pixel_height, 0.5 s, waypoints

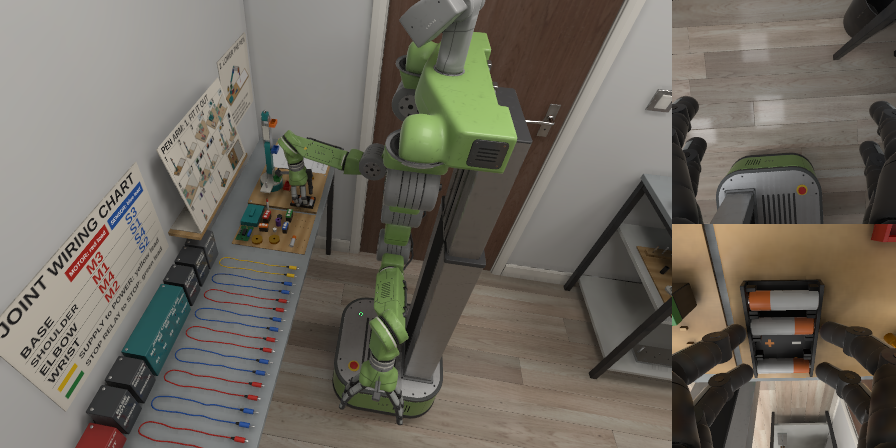R -86 1053 1194, 17 99 -2, 15 -1 99, 56, tips 18 -37 147, 18 36 147, -18 34 146, -18 -35 146. L 132 1060 396, -8 94 -34, -97 0 24, 126, tips 18 74 147, 18 -74 147, -18 -74 147, -18 74 147. Base. Camera 1082, 3 71 71, 100 -4 0

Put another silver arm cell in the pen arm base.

R303195036499501500484t500511500i500490500m500491501r500509500 L371406022 B500500500
